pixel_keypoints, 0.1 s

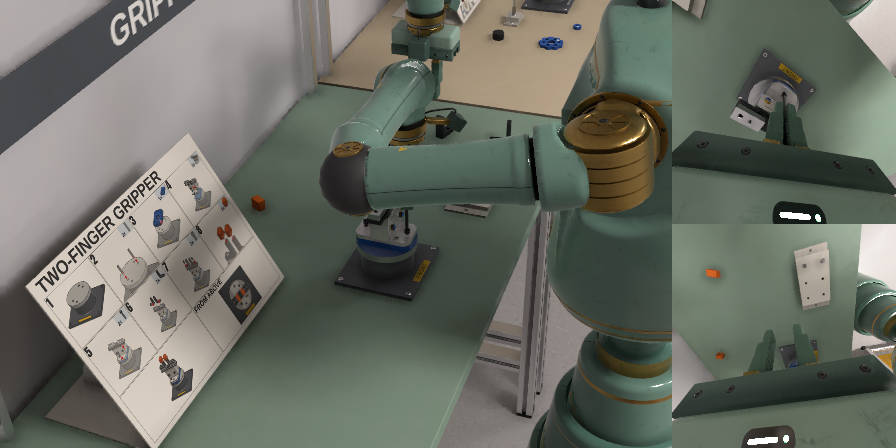R 161 -241 1789, 6 81 58, 92 18 -35, 26. L 116 -39 1638, 6 81 58, 0 58 -81, 4. Base. Camera 1923, -6 -81 -58

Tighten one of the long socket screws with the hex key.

R588206500 L568368500572466502567459498 B500500500
